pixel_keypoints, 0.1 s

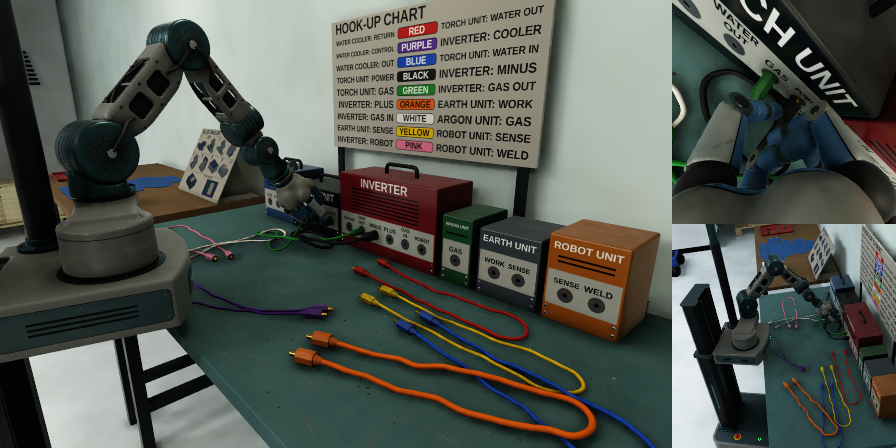R -48 -13 1206, 53 63 57, 59 21 -78, 16, tips 0 -15 154, -13 0 127, 0 20 157, 23 0 97. Base. Camera 391, -2 -96 -28

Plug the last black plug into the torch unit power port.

R454454494477494496483497502t500498501i499500500m500498499r500500502 B500500500
